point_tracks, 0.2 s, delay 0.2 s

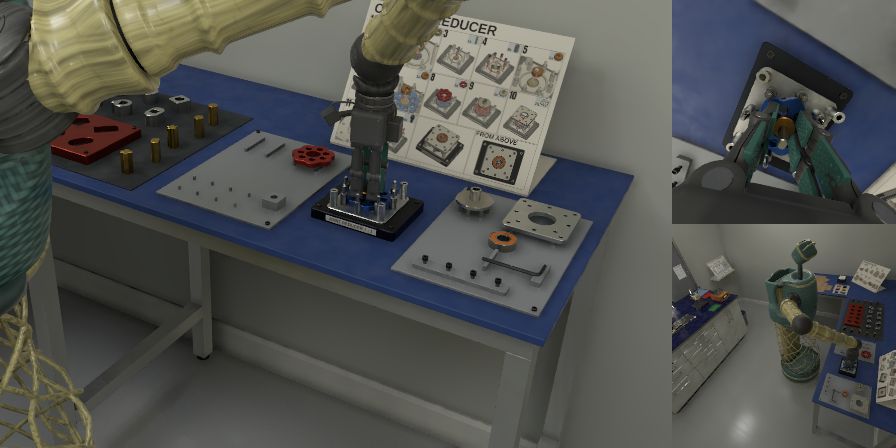R 55 -68 1469, -5 87 50, 30 -46 83, 24. Base. Camera 722, 5 -87 -50
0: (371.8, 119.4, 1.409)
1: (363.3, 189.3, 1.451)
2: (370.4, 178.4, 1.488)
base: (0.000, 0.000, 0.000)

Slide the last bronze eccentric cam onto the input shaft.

0: (372.2, 119.7, 1.409)
1: (362.4, 191.5, 1.445)
2: (371.8, 176.8, 1.494)
